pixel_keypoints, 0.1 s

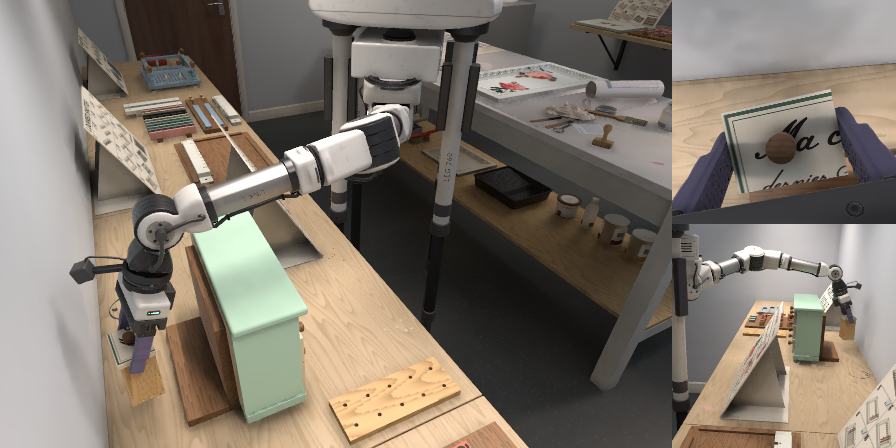R -325 195 727, -32 89 33, -56 -46 69, 75. Base. Camera 718, 0 -83 -55

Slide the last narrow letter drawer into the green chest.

R320568479306693481293640473
